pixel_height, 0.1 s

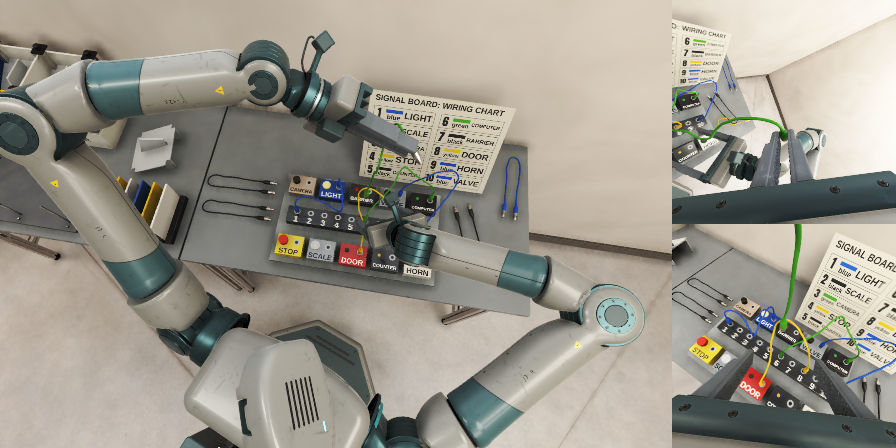R 111 902 356, -16 82 55, 96 0 27, 100. L 118 550 345, 85 51 -14, 46 -85 -26, 13. Base. Camera 1157, 0 94 35, 100 0 0

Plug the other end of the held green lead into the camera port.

R378216255 L405146607500500500487 B500500500
